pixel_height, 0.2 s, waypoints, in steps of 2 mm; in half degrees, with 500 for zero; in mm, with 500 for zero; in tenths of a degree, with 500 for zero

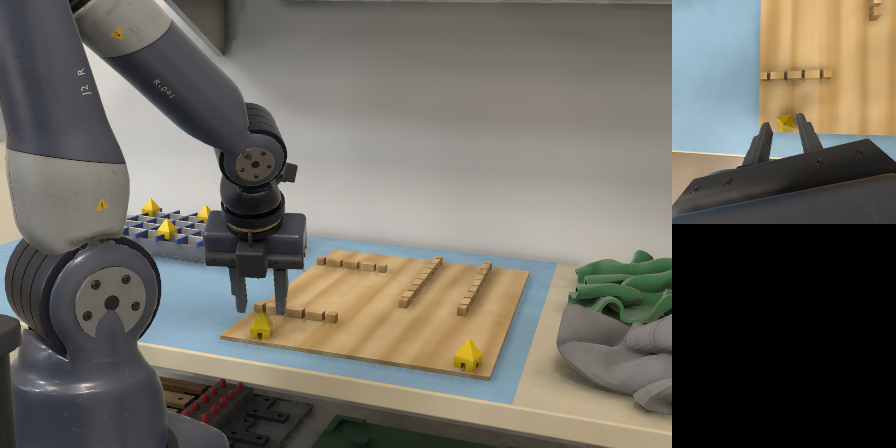R -84 319 921, 2 91 42, 100 0 -5, 36. Base. Camera 1171, 0 23 97, 100 -2 0

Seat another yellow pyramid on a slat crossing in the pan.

R260308421500503500500 B500500500
